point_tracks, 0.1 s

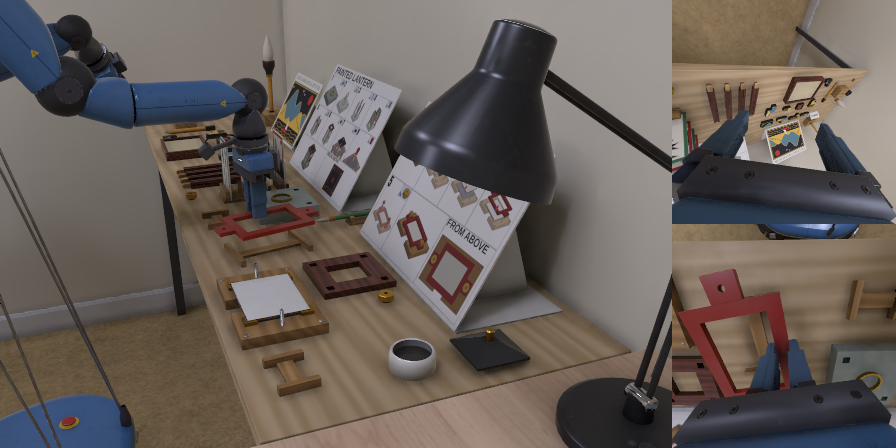R -158 -29 1337, 3 93 38, -49 -31 82, 17. L -513 -315 1631, 22 43 88, -42 -77 48, 94. Base. Camera 541, -3 -93 -37
0: (251.0, 150.6, 1.292)
1: (259.5, 211.4, 1.322)
2: (252.2, 206.0, 1.352)
10: (98.3, 62.4, 1.526)
11: (118.3, 78.2, 1.658)
12: (130.9, 109.9, 1.603)
base: (0.000, 0.000, 0.000)

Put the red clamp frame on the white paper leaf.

0: (248.4, 145.4, 1.253)
1: (256.0, 206.8, 1.290)
2: (250.3, 204.2, 1.305)
10: (98.1, 62.4, 1.525)
11: (118.2, 78.2, 1.658)
12: (130.8, 109.8, 1.603)
